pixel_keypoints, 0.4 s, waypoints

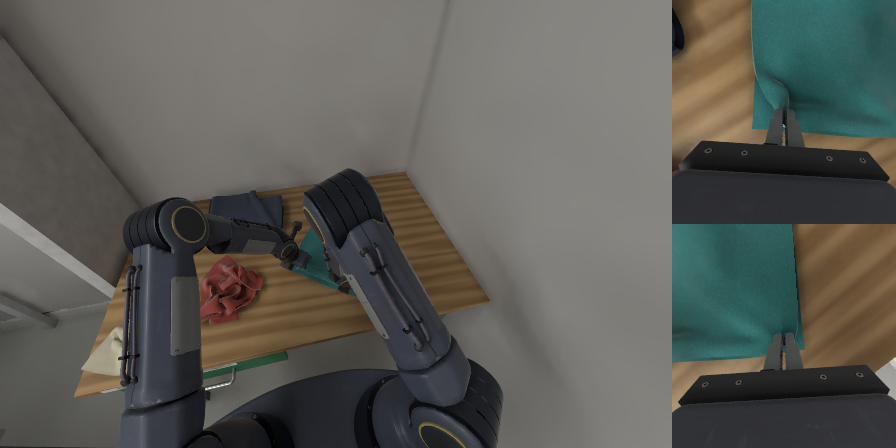R 52 200 847, 14 39 91, 91 31 -28, 4. L -128 139 902, 14 39 91, 91 31 -28, 4. Base. Head -12 48. Camera 1602, 0 -67 -74

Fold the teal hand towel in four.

R510581507509589508519595505 L452547507464562507462560504 B500500500 E500501
